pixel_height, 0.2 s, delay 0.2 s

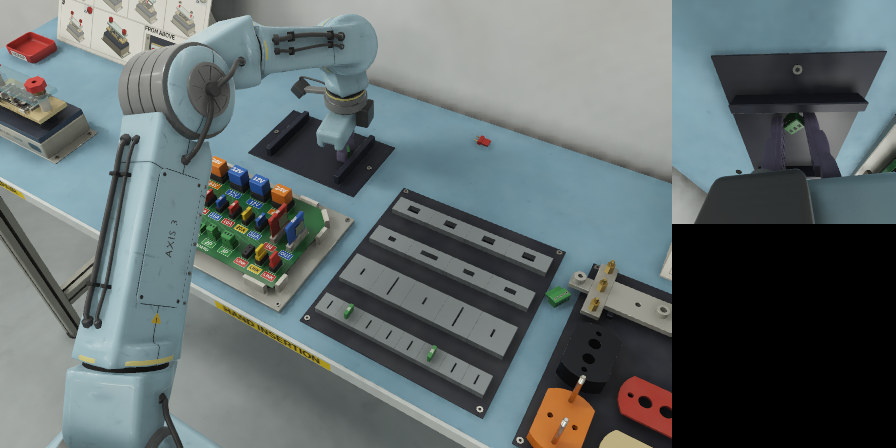R -12 681 796, 0 100 0, -37 0 -93, 20. Camera 703, -3 74 67, 100 5 0

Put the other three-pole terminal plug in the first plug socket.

R347140032500500500480
